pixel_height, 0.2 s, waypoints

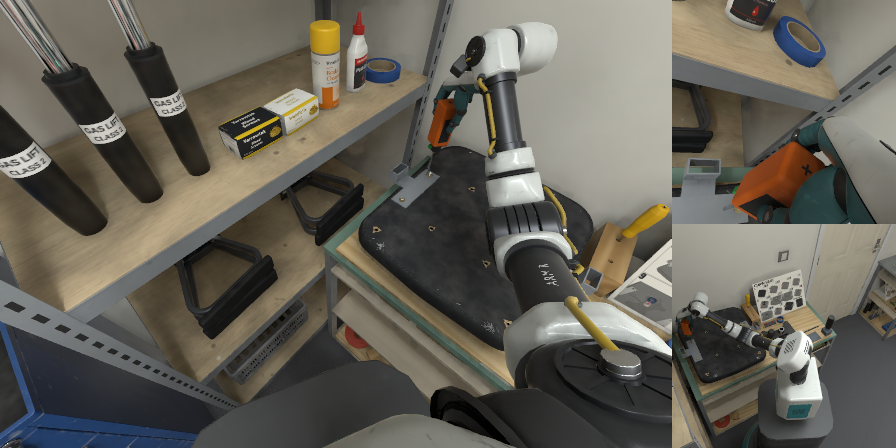R 268 381 629, -4 100 1, -28 -2 96, 36, tips 18 19 124, 24 70 125, 7 70 126, -10 43 55, -22 42 51. Base. Head -20 50. Camera 677, 0 78 63, 100 0 0

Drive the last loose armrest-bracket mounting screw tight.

R447119289501508500485t500536488i498481494m499485494r500499501l500500500 B500500500
